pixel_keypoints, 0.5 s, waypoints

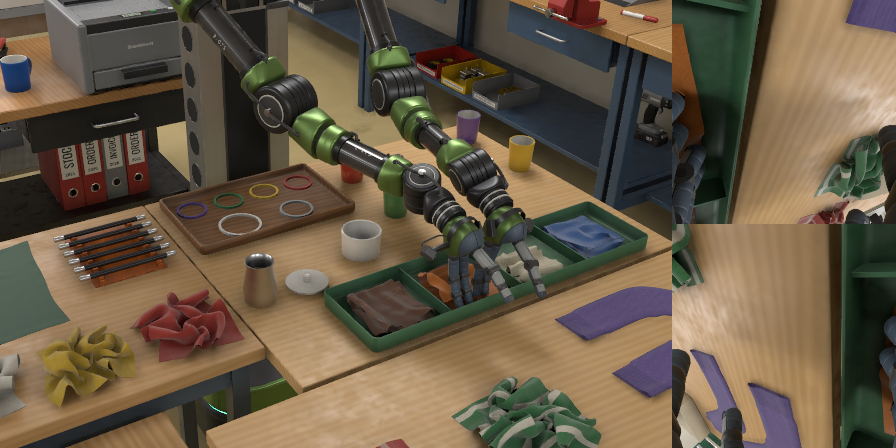R 270 133 1644, 36 93 1, -39 14 91, 126, tips 0 -75 145, 12 74 146, -12 74 146. L 323 121 1684, 9 100 2, 61 -4 -80, 126, tips 0 75 146, 12 -74 146, -12 -74 146. Base. Camera 1003, 1 -86 -50

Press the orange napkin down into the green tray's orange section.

R622519502667606502624614502i500499500m500499501 L666502502699599503643597500t500500499i500500500 B500500500
